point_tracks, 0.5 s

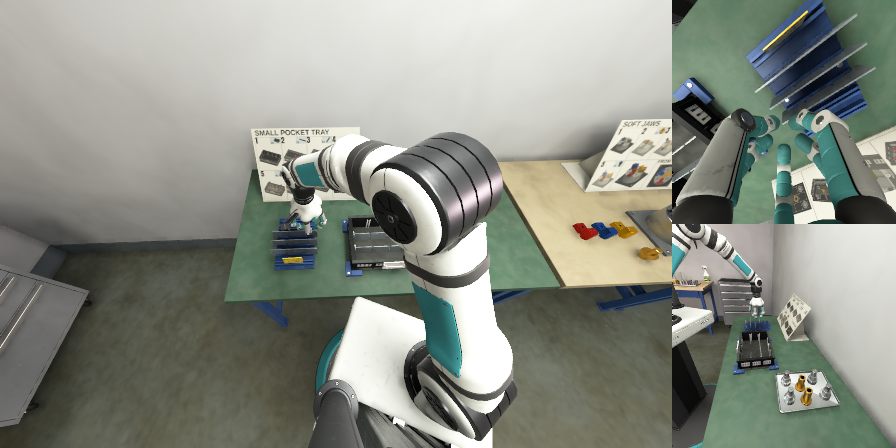R -92 1 787, 1 53 85, -5 -85 53, 28, tips 0 -22 146, 21 -7 147, 13 18 147, -13 18 147, -21 -7 147. Base. Camera 799, 0 -53 -85
0: (304.4, 202.6, 0.686)
1: (308.7, 229.2, 0.774)
2: (308.8, 217.7, 0.800)
3: (0.000, -0.022, 0.146)
4: (0.021, -0.007, 0.147)
5: (0.013, 0.018, 0.147)
6: (-0.013, 0.018, 0.147)
7: (-0.021, -0.007, 0.147)
base: (0.000, 0.000, 0.000)

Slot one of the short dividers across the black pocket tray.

0: (286.0, 207.3, 0.727)
1: (291.5, 232.2, 0.816)
2: (292.2, 221.0, 0.841)
3: (0.000, -0.021, 0.146)
4: (0.022, -0.007, 0.146)
5: (0.013, 0.018, 0.146)
6: (-0.013, 0.019, 0.147)
7: (-0.021, -0.007, 0.146)
